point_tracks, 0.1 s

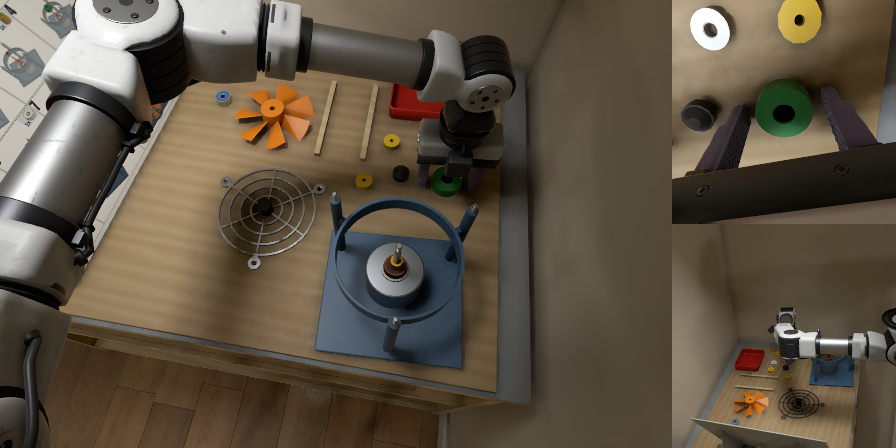R 179 -71 671, 6 44 90, 99 9 -11, 66. Base. Camera 605, -6 -44 -90
0: (461.2, 132.0, 0.563)
1: (418.9, 177.2, 0.676)
2: (473.1, 181.1, 0.666)
base: (0.000, 0.000, 0.000)

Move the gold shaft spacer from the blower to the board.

0: (461.1, 131.9, 0.563)
1: (418.8, 177.2, 0.675)
2: (473.1, 181.1, 0.666)
